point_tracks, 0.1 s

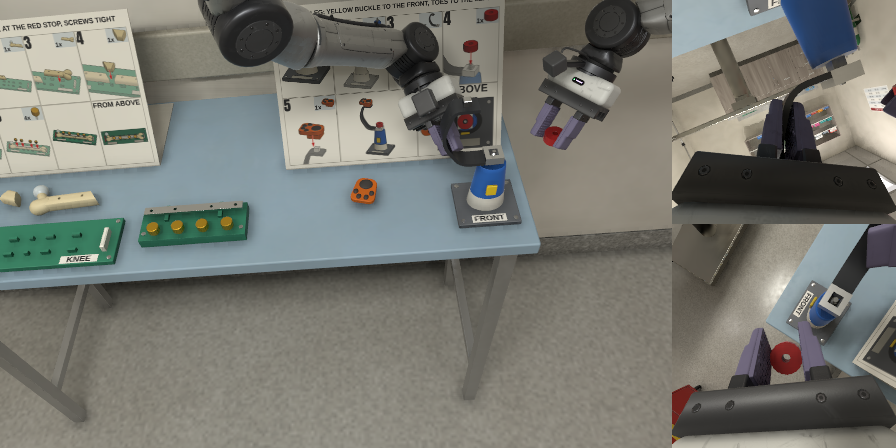R 335 -138 896, -41 83 38, -67 -56 49, 31. L 188 -128 949, 37 92 -8, 81 -37 -46, 8. Camera 1637, -8 -60 -79
0: (595.7, 61.9, 0.850)
1: (564.8, 142.0, 0.884)
2: (537.0, 126.3, 0.909)
10: (420.9, 79.3, 0.959)
11: (456.9, 141.4, 0.942)
12: (441.5, 148.7, 0.955)

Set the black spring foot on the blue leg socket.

0: (595.7, 61.8, 0.850)
1: (556.3, 137.1, 0.891)
2: (545.3, 130.9, 0.901)
10: (421.7, 79.7, 0.961)
11: (455.3, 142.7, 0.947)
12: (444.4, 147.9, 0.956)
